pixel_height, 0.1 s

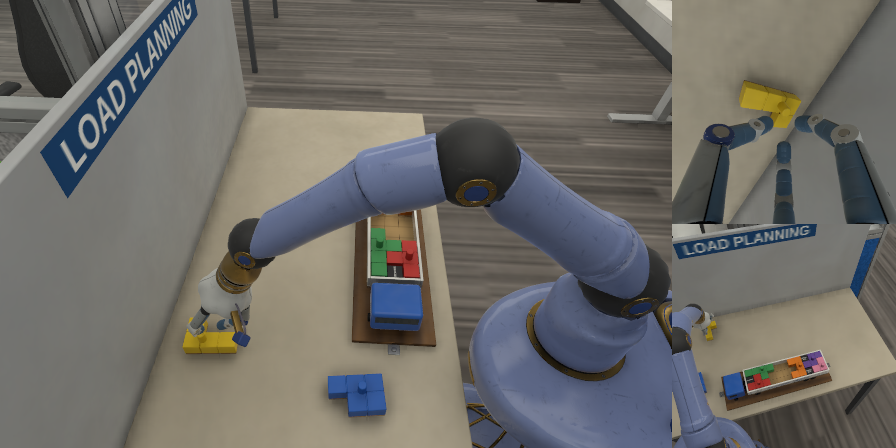R -227 703 427, -44 90 4, -89 -44 9, 29, tips 0 -23 147, 20 11 147, -19 11 146. Base. Camera 803, 1 72 69, 100 -1 0

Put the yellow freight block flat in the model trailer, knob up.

R204321098500498501499t500500500i500500500m500500500
